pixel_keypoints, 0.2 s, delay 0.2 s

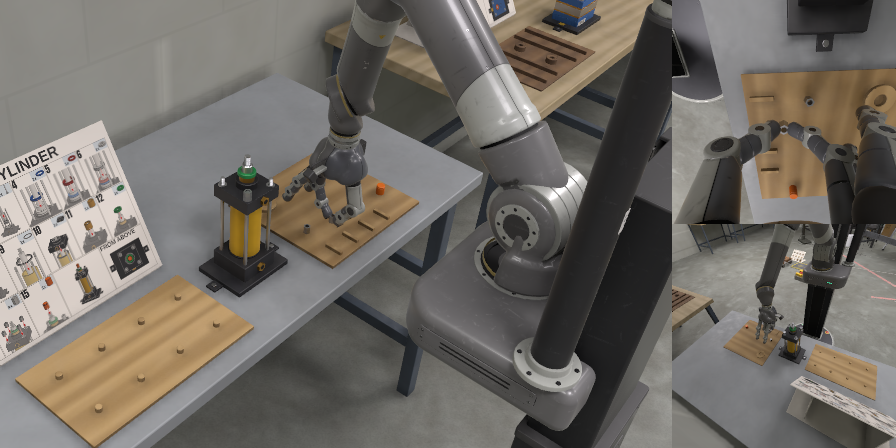R -6 -23 1718, -12 77 63, -72 -50 48, 8, tips 0 -17 175, 30 101 174, 0 14 178, -30 98 175. Base. Camera 1101, 10 -78 -62

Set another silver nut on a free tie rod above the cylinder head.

R502351459499432462491425460t500509496i500499501m500486494r500497501
